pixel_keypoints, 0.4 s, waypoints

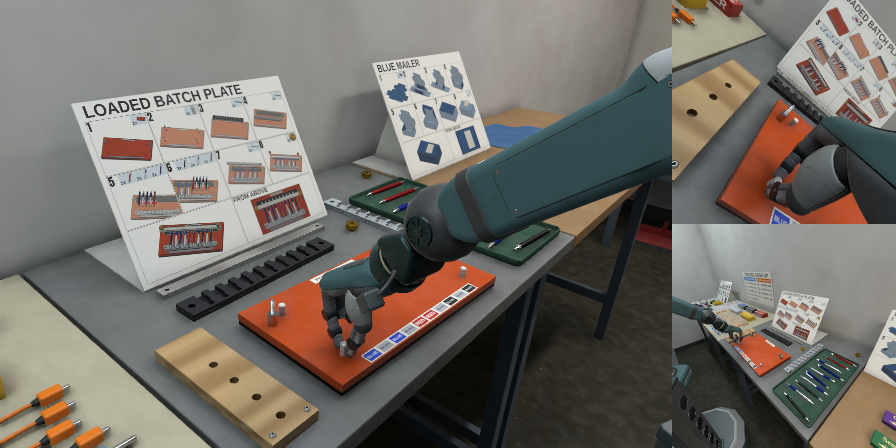R 11 149 675, -4 90 42, -64 -35 69, 0, tips 15 37 124, 16 57 125, 7 45 63. Base. Camera 460, 5 -90 -42

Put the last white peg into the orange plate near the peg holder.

R513551500515684496501667504t500494500i499506500m500500500 B500500500
